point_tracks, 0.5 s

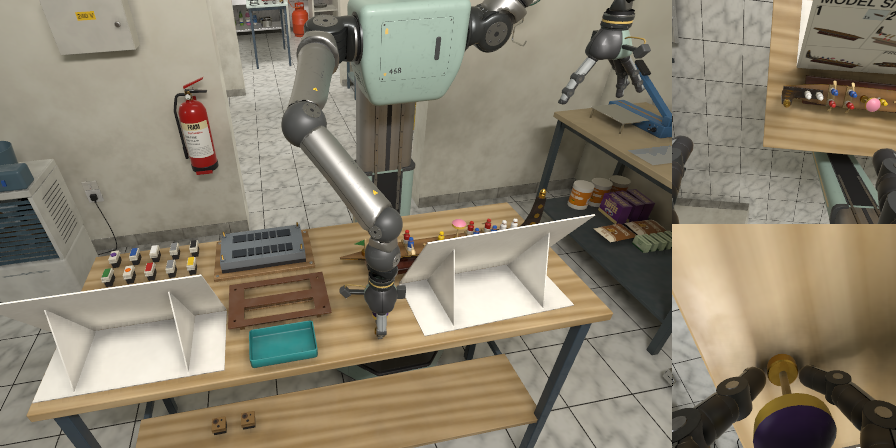R 108 254 1057, 3 81 59, 0 -59 81, 23, tips 0 -23 146, 23 101 131, 0 19 146, -23 103 129. L 610 -307 1004, 3 81 58, -98 14 -15, 126, tips 0 76 145, 23 -102 129, 0 -74 147, -23 -102 129. Base. Camera 850, -3 -81 -58
0: (379.9, 290.3, 0.986)
1: (379.1, 331.7, 1.039)
2: (377.6, 318.0, 1.074)
3: (0.000, -0.023, 0.146)
4: (0.023, 0.101, 0.131)
5: (0.000, 0.019, 0.146)
6: (-0.023, 0.103, 0.129)
10: (609.7, 39.5, 0.934)
11: (564.5, 96.4, 0.993)
12: (619.3, 90.3, 1.015)
13: (0.000, 0.076, 0.145)
14: (0.023, -0.102, 0.129)
15: (0.000, -0.074, 0.147)
16: (-0.023, -0.102, 0.129)
base: (0.000, 0.000, 0.000)

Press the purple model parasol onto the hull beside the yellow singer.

0: (379.8, 289.9, 0.984)
1: (378.9, 329.6, 1.041)
2: (377.7, 319.3, 1.068)
3: (0.000, -0.016, 0.145)
4: (0.023, 0.103, 0.129)
5: (0.000, 0.015, 0.147)
6: (-0.023, 0.102, 0.130)
10: (609.5, 39.4, 0.934)
11: (564.4, 96.4, 0.993)
12: (619.1, 90.2, 1.015)
14: (0.023, -0.103, 0.129)
16: (-0.023, -0.103, 0.129)
